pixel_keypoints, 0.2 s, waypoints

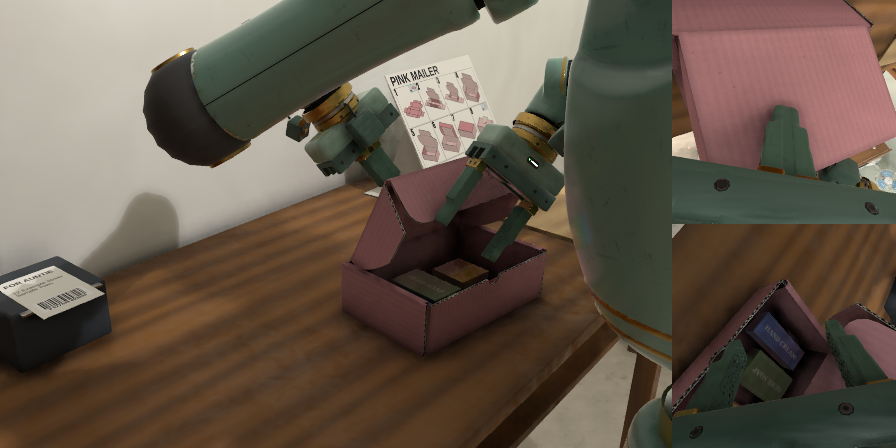R 158 11 838, -58 82 0, -76 -54 -36, 70. L 79 -43 895, 62 73 28, 66 -68 33, 0. Base. Camera 463, 0 -92 -38

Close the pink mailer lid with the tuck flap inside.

R690381490660536500603479496 L506343497569445497559460497
